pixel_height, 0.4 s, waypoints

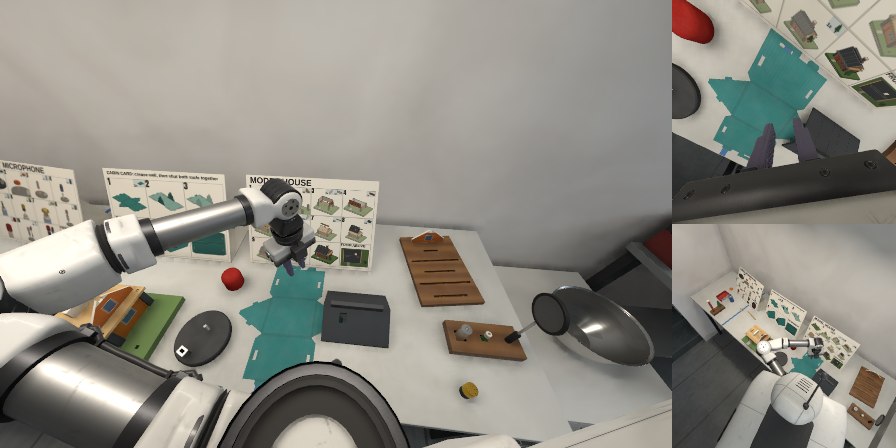R -105 491 340, 1 100 0, 74 0 67, 26. Base. Camera 651, 0 70 71, 100 0 0

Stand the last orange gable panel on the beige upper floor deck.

R350253153500469500500 B500500500
